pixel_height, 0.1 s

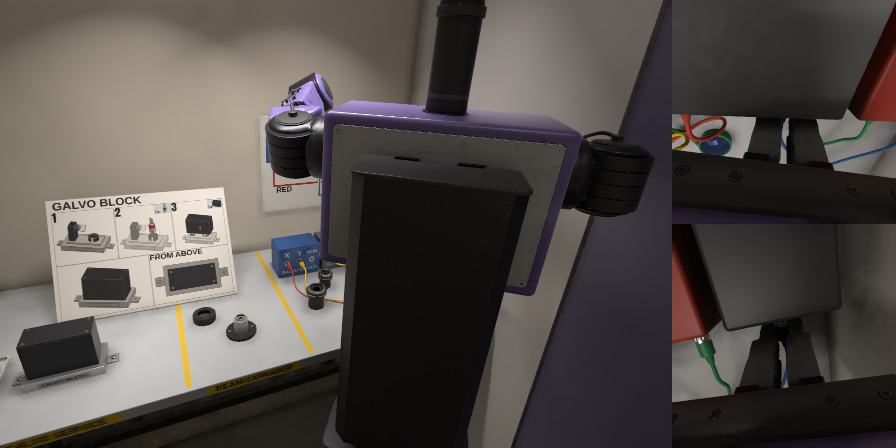R 309 567 1164, 4 97 23, 90 -14 41, 12. L 158 569 1095, 20 98 7, 89 -21 41, 12. Base. Camera 627, 2 41 91, 100 -5 0

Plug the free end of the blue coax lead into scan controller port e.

R419240060500500500488 L376249058500501500488 B500500500
